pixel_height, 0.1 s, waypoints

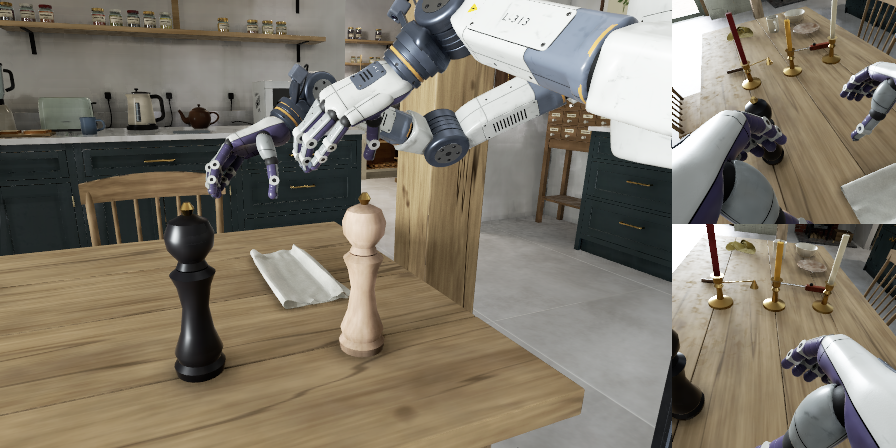R -154 151 747, -5 87 -48, -100 -5 2, 84, tips 15 -3 124, 21 96 125, 4 96 125, -13 96 122, -27 97 106. L 2 77 640, -17 89 43, 94 1 35, 84, tips 15 2 124, 21 -96 125, 4 -97 125, -12 -97 121, -28 -96 107. Base. Camera 365, 0 27 96, 100 0 0

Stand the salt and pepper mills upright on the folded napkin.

R217182244478518498499t500501500i500500501m500500500r500500500l500500500 L372177263512500504499t500500501i500500500m500500500r500500500l500498500 B500500500
